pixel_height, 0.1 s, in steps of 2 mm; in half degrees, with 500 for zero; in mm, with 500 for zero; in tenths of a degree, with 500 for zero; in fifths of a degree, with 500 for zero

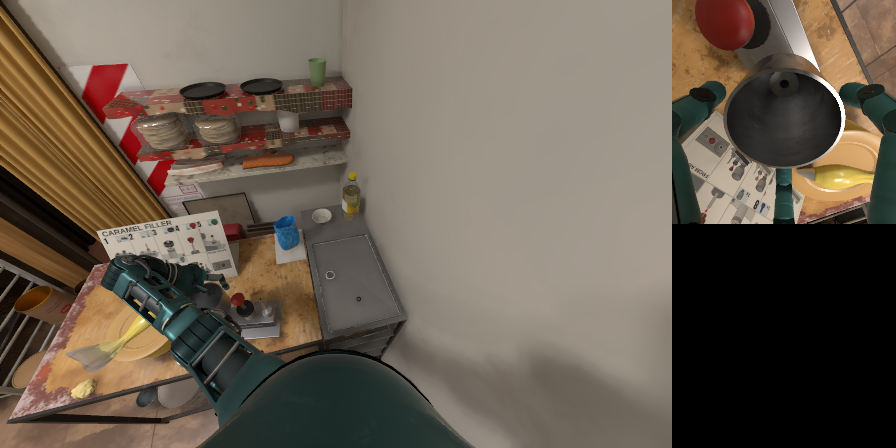R -409 674 294, 0 100 0, -80 0 -60, 112, tips 0 -66 153, 55 32 153, -55 32 153. Base. Head 0 48. Camera 1733, 0 74 67, 100 0 0

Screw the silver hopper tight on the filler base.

R203298529500500500510t500497500i505503500m496503500 B500500500
